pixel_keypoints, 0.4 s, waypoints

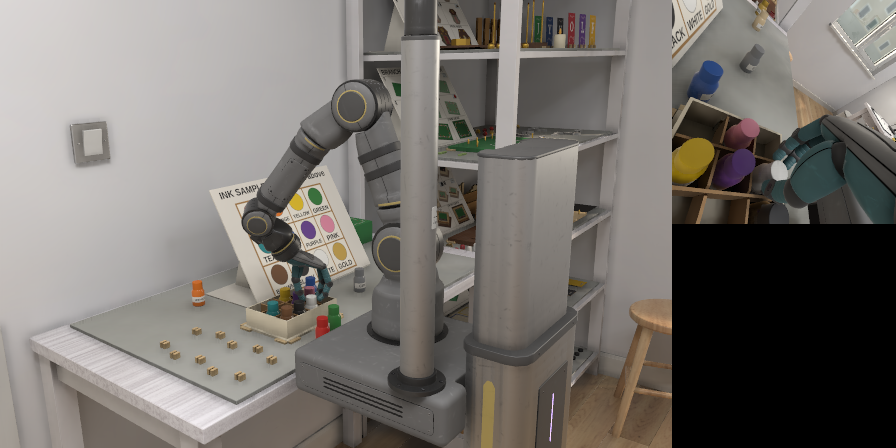R -54 153 1360, 2 97 25, 93 -11 34, 22, tips 12 21 104, 18 56 105, 3 57 106. Base. Camera 559, -2 -97 -25

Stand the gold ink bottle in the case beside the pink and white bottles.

R479502510470585508492579512t500494500i500507500m500506500 B500500500
